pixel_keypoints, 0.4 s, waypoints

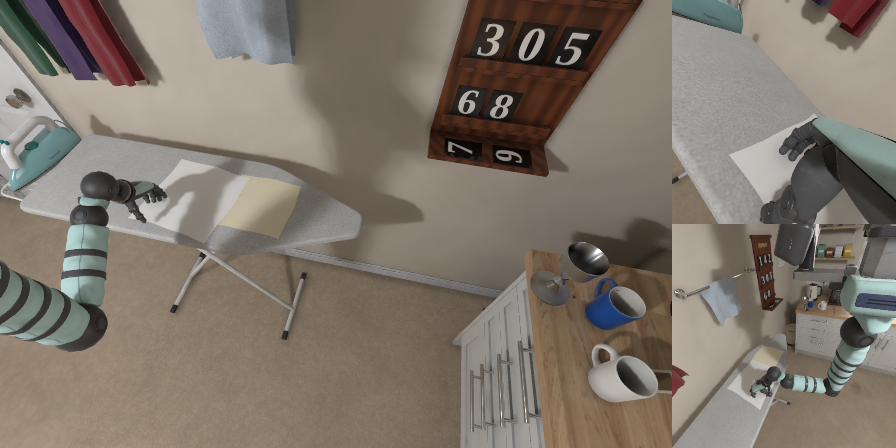R -591 -47 1028, 1 62 78, -8 -78 62, 65, tips 15 7 125, 24 87 126, 5 87 125, -14 87 122, -36 87 109. Base. Camera 823, 0 -57 -82

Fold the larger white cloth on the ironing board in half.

R294444515308501511317467516t500500500i500500500m500500500r500500500l500501500 B500500500
